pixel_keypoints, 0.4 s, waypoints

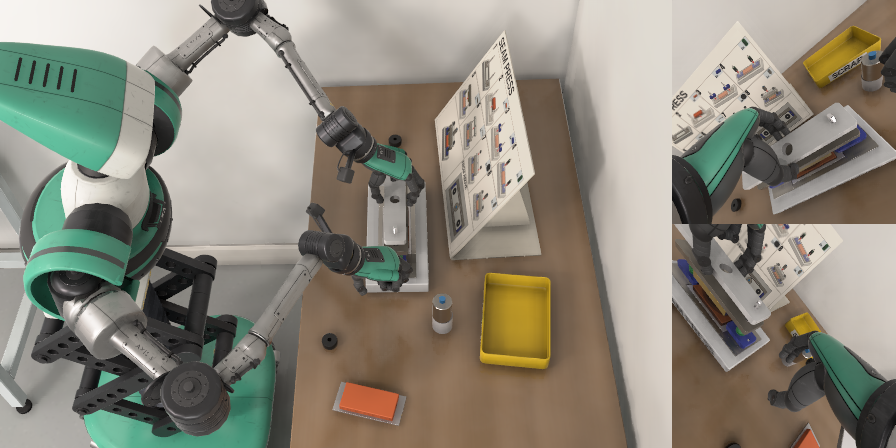R 85 116 1567, 9 62 78, 94 -31 14, 53, tips 15 12 124, 23 81 125, 7 81 125, -10 40 66, -21 39 60. L 122 -53 1675, 9 62 78, -99 1 10, 45, tips 15 -16 124, 24 -77 125, 6 -77 125, -10 -40 66, -21 -39 60. Base. Camera 2227, -9 -62 -78

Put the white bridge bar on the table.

R540532501t500499500i500500500r500500499l500500500 L556401500547460499568460501t502479496i499512498m500512498r500500497l500500497 B500500500
